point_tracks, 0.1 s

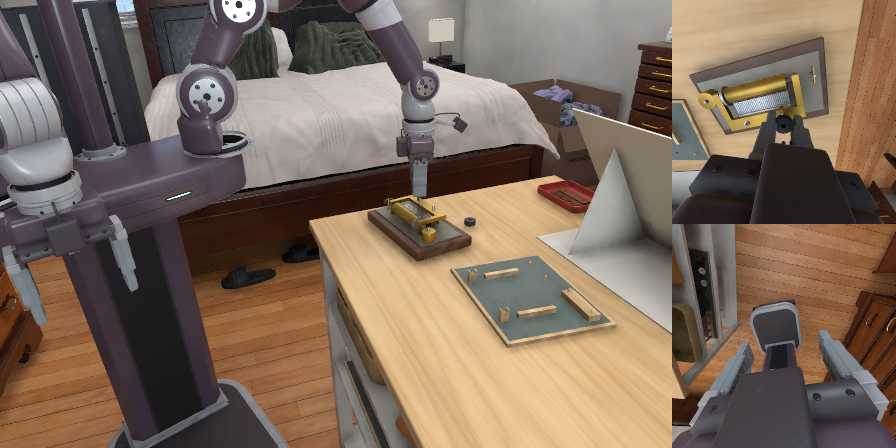R -308 86 589, 7 89 45, -81 31 -49, 94. L 180 -79 1042, 7 89 45, 3 -45 89, 23. Base. Camera 505, -7 -89 -45
0: (52.1, 204.9, 0.535)
1: (132.2, 276.0, 0.617)
2: (33.2, 311.8, 0.561)
10: (417.9, 133.4, 0.988)
11: (416.1, 183.2, 1.061)
12: (418.7, 190.9, 1.022)
base: (0.000, 0.000, 0.000)

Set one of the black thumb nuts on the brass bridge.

0: (52.0, 204.8, 0.535)
1: (132.1, 276.0, 0.617)
2: (33.0, 311.7, 0.561)
10: (417.3, 134.9, 0.989)
11: (415.9, 185.5, 1.058)
12: (417.7, 191.3, 1.029)
